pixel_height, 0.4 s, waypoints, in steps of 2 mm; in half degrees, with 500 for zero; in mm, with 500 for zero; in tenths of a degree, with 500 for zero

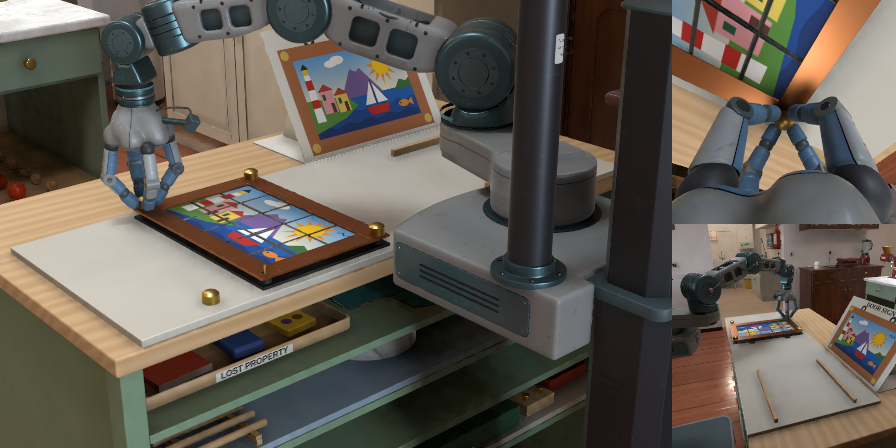R -321 643 1676, 0 100 0, -91 0 -41, 19, tips 0 -19 156, 19 0 156, 0 19 156, -19 0 156. Base. Camera 1493, -1 38 92, 100 2 0

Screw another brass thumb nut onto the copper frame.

R144196425500614501485t500508496i488501494m499487493r512502494 B500500500
